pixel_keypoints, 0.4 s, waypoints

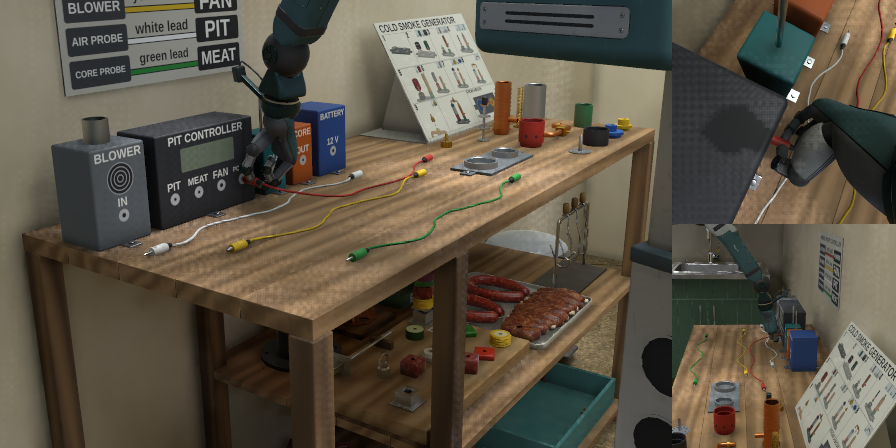R -145 -64 1388, -57 82 -3, 55 41 73, 0, tips 17 36 106, 20 57 107, 7 45 63. Base. Camera 1192, -2 -95 -30

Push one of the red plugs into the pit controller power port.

R454359499406436503413444503t504517490i502484490m500500500 B500500500
